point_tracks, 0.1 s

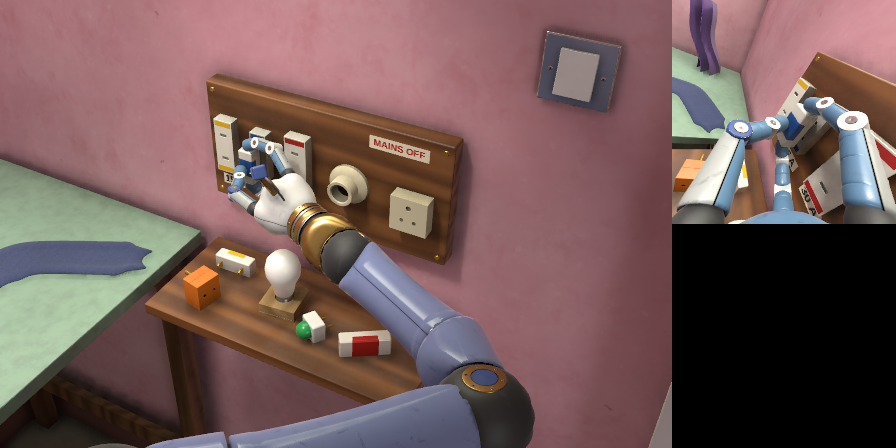R -134 -77 1192, -61 -48 63, 79 -36 49, 35, tips 0 -3 143, 33 15 149, -34 16 149. Camera 1672, 0 -80 -60
0: (290.2, 209.5, 1.117)
1: (226.6, 176.7, 1.179)
2: (258.9, 164.0, 1.206)
3: (0.000, -0.003, 0.143)
4: (0.033, 0.015, 0.149)
5: (-0.034, 0.016, 0.149)

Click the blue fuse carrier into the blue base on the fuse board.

0: (291.9, 207.2, 1.121)
1: (233.1, 172.8, 1.187)
2: (256.2, 163.8, 1.207)
4: (0.022, 0.013, 0.147)
5: (-0.022, 0.014, 0.147)
